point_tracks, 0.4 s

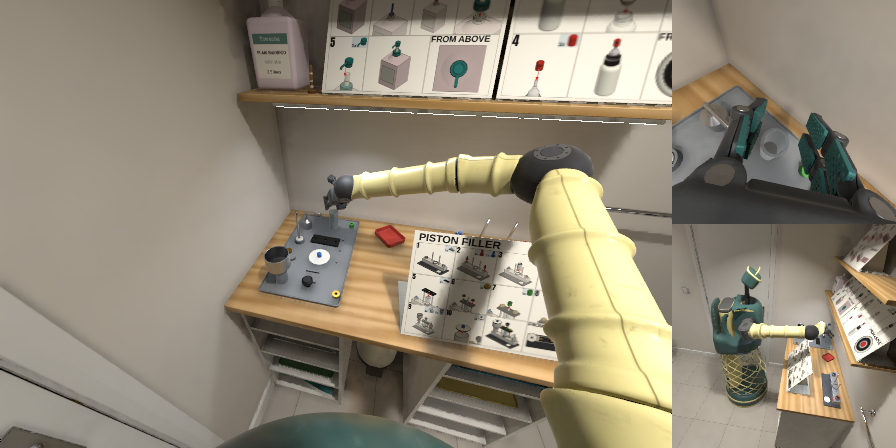R -9 -91 960, -19 11 98, 97 -16 21, 54. Base. Camera 642, 0 -79 -61
0: (338.8, 195.2, 0.843)
1: (324.6, 202.9, 0.952)
2: (341.2, 200.5, 0.967)
base: (0.000, 0.000, 0.000)

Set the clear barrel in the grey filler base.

0: (338.2, 196.2, 0.845)
1: (324.1, 203.7, 0.955)
2: (340.7, 201.4, 0.970)
base: (0.000, 0.000, -0.001)
